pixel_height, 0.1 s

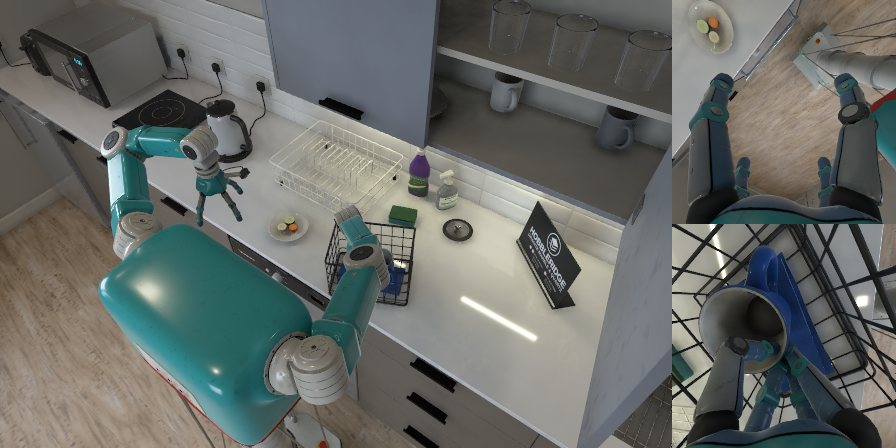R 21 1238 958, 24 97 0, -97 24 2, 7, tips 0 -14 118, 7 0 128, 0 6 128, 0 0 125. L -374 930 934, 0 100 0, 78 0 -62, 126, tips 0 73 123, 73 0 123, 0 -73 123, -73 0 123. Camera 1326, -5 74 67, 100 6 0

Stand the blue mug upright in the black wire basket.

R366262087500500500493t500508495i458500467m500458467r534500471 L220205396
